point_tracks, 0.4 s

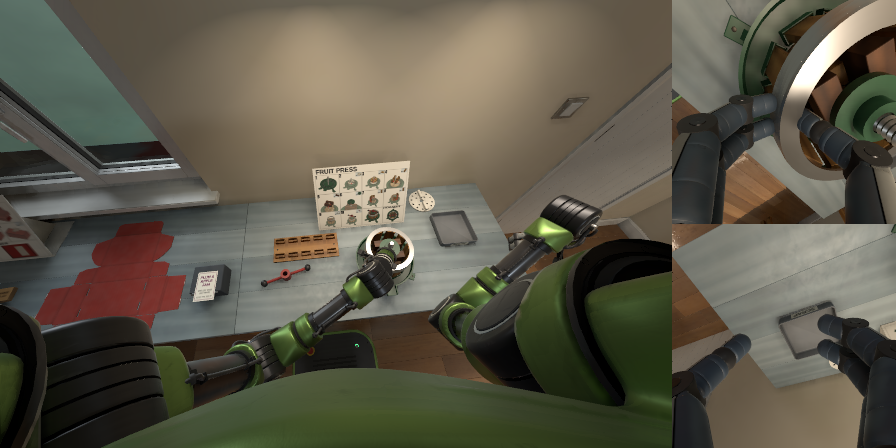R 592 72 699, 3 35 93, -98 -15 9, 55, tips 0 -37 145, 12 36 147, -12 36 147. L 162 153 807, 12 32 94, 48 -85 22, 13, tips 0 16 145, 12 -14 145, -12 -14 146. Base. Head -6 59. Camera 950, 0 -51 -86
0: (559.7, 234.3, 0.587)
1: (537.5, 248.0, 0.696)
2: (512.1, 244.1, 0.703)
3: (0.000, -0.037, 0.145)
4: (0.012, 0.036, 0.147)
5: (-0.012, 0.036, 0.147)
10: (382.6, 260.2, 0.694)
11: (381.9, 261.5, 0.811)
12: (378.0, 269.6, 0.804)
13: (0.000, 0.016, 0.145)
14: (0.012, -0.014, 0.145)
15: (-0.012, -0.014, 0.146)
base: (0.000, 0.000, 0.000)
head: (-0.101, 1.029)

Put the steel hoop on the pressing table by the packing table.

0: (559.8, 234.4, 0.587)
1: (537.6, 248.1, 0.696)
2: (512.1, 244.3, 0.702)
3: (0.000, -0.036, 0.146)
10: (375.3, 247.0, 0.633)
11: (374.4, 251.4, 0.749)
12: (372.2, 256.9, 0.744)
13: (0.000, -0.005, 0.134)
14: (0.012, 0.001, 0.139)
15: (-0.012, 0.003, 0.139)
